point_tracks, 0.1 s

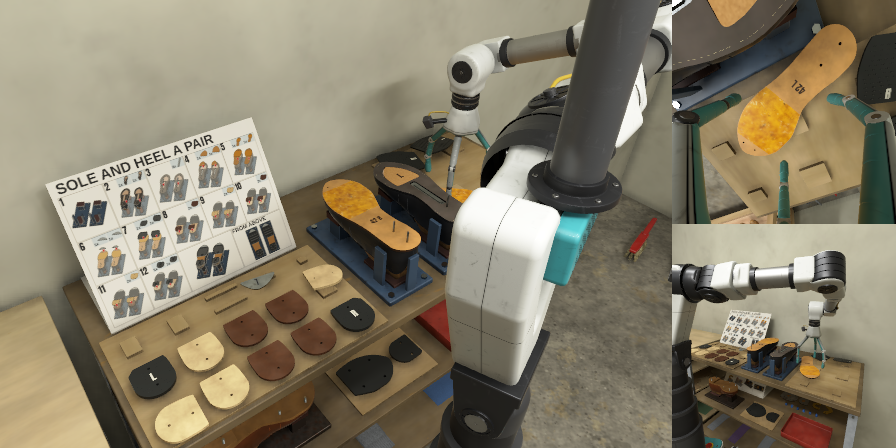R 286 -104 1354, 1 78 62, 33 -59 74, 145, tips 0 -78 200, 68 40 200, -68 40 200. Base. Camera 823, 0 -78 -62
0: (458.7, 136.9, 1.279)
1: (446.3, 199.1, 1.293)
2: (457.8, 163.1, 1.415)
3: (0.000, -0.078, 0.200)
4: (0.068, 0.040, 0.200)
5: (-0.068, 0.040, 0.200)
base: (0.000, 0.000, 0.000)

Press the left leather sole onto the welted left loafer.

0: (457.2, 146.9, 1.296)
1: (445.0, 208.2, 1.309)
2: (456.5, 171.8, 1.431)
4: (0.069, 0.040, 0.200)
5: (-0.069, 0.040, 0.200)
